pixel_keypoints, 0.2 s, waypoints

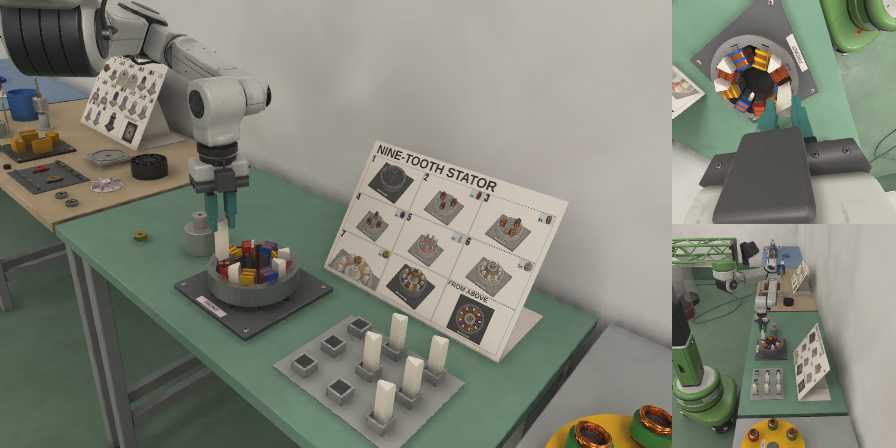R -212 -5 960, -5 89 46, -89 17 -43, 22. Base. Camera 616, 5 -89 -46

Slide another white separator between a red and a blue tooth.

R382408502391497497380500507 B500500500
